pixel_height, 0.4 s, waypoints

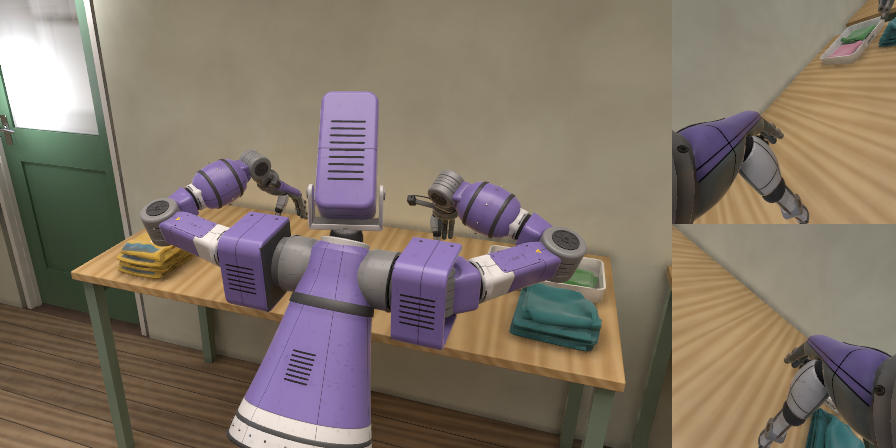R 264 657 1386, 0 100 0, 23 0 97, 96, tips 15 -13 123, 21 104 125, 4 106 125, -13 107 122. L -143 658 1558, 0 100 0, -68 0 -73, 96, tips 15 12 123, 21 -105 124, 4 -106 125, -13 -107 122. Base. Camera 879, -1 39 92, 100 1 0

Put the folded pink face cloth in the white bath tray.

R438243222t500500500i500502499m500500500r500500500 L289220221t500500500i500500500m500500500r500500500 B440511499
